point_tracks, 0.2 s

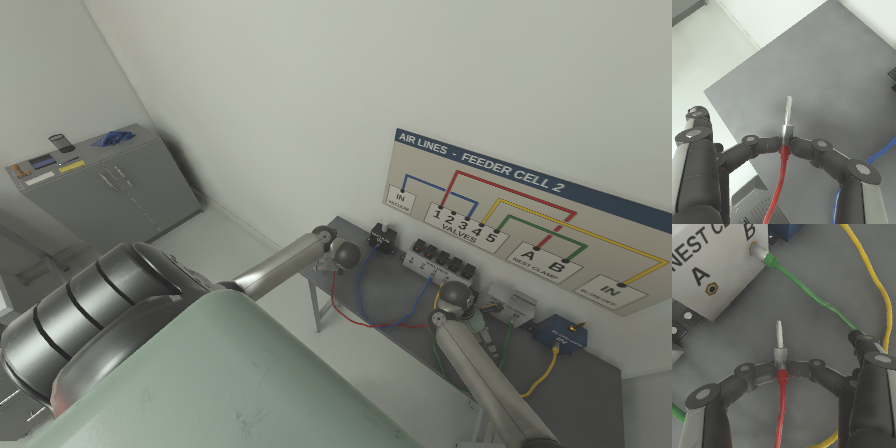R 431 333 730, 53 63 56, 5 64 -77, 8, tips 0 -16 129, 23 76 146, 0 10 131, -23 85 142. L -13 134 858, -19 21 96, 98 -7 21, 7, tips 0 15 129, 23 -86 142, 0 -10 131, -23 -77 145. Base. Camera 806, 0 -67 -74
0: (464.1, 313.1, 0.663)
1: (470.3, 324.8, 0.741)
2: (474.7, 333.5, 0.720)
3: (0.000, -0.016, 0.129)
4: (0.023, 0.076, 0.146)
5: (0.000, 0.010, 0.131)
6: (-0.023, 0.085, 0.142)
10: (337.9, 257.1, 0.743)
11: (335.0, 259.0, 0.861)
12: (327.7, 259.7, 0.855)
13: (0.000, 0.015, 0.129)
14: (0.023, -0.086, 0.142)
15: (0.000, -0.010, 0.131)
16: (-0.023, -0.077, 0.145)
base: (0.000, 0.000, 0.000)

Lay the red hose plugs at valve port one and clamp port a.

0: (467.1, 315.6, 0.653)
1: (472.2, 325.8, 0.734)
2: (476.4, 332.0, 0.718)
3: (0.000, -0.007, 0.124)
4: (0.023, 0.077, 0.146)
5: (0.000, -0.005, 0.121)
6: (-0.023, 0.084, 0.143)
10: (347.4, 261.1, 0.723)
11: (344.5, 262.5, 0.841)
12: (339.0, 262.5, 0.839)
13: (0.000, 0.000, 0.119)
14: (0.023, -0.088, 0.141)
15: (0.000, 0.014, 0.113)
16: (-0.023, -0.078, 0.145)
